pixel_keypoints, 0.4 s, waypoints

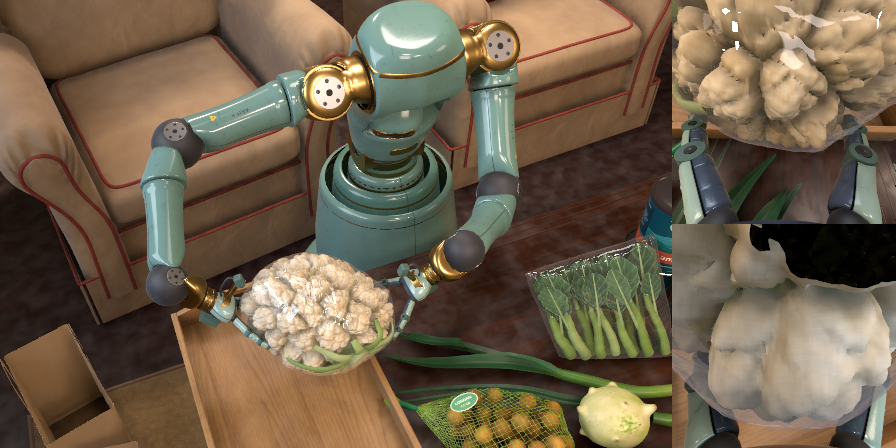R -115 161 1167, 83 40 39, 13 54 -83, 83, tips 0 -53 95, 0 54 94. L 73 144 1197, -78 58 21, -32 -67 66, 83, tips 0 48 97, 0 -58 92. Camera 1080, -4 -71 -71

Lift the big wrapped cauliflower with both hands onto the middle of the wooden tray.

R340653508406661505407723509t500520506i500469507 L569621500503645501519713502t500484503i500534509
